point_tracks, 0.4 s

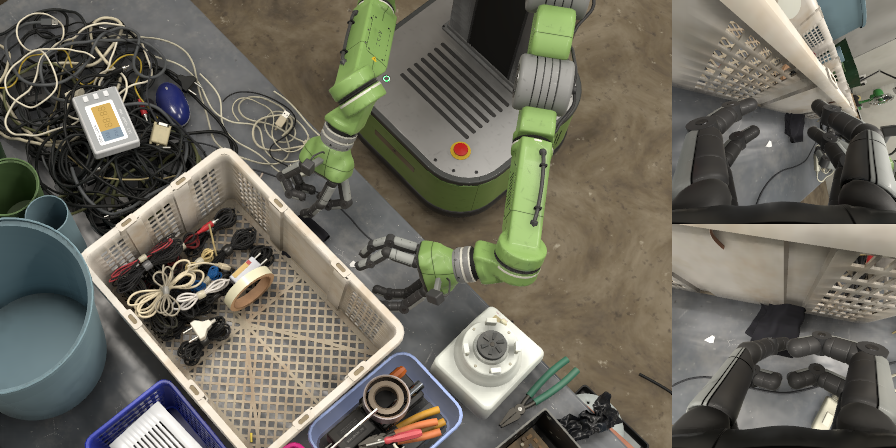R -55 -24 1921, -36 78 51, -82 -53 23, 0, tips 0 0 147, 18 11 108, -18 11 108, -18 -11 108. L 61 91 1827, -93 15 34, -30 -83 -48, 60, tips 18 38 147, 18 -38 147, -18 -38 146, -18 38 146. Camera 1795, 1 -41 -91
0: (328.4, 154.8, 1.861)
1: (308.9, 212.6, 1.919)
2: (299.7, 206.8, 1.924)
3: (0.000, 0.000, 0.147)
4: (0.018, 0.011, 0.108)
5: (-0.018, 0.011, 0.108)
6: (-0.018, -0.011, 0.108)
10: (439.0, 267.3, 1.787)
11: (364.0, 257.6, 1.808)
12: (377.4, 295.3, 1.846)
13: (0.018, 0.038, 0.147)
14: (0.018, -0.038, 0.147)
15: (-0.018, -0.038, 0.146)
16: (-0.018, 0.038, 0.146)

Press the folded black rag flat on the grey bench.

0: (347.3, 169.7, 1.863)
1: (327.1, 227.0, 1.922)
2: (318.0, 221.1, 1.926)
3: (0.000, -0.001, 0.146)
10: (439.0, 267.3, 1.787)
11: (364.0, 257.6, 1.808)
12: (377.5, 295.3, 1.846)
16: (-0.018, 0.038, 0.147)
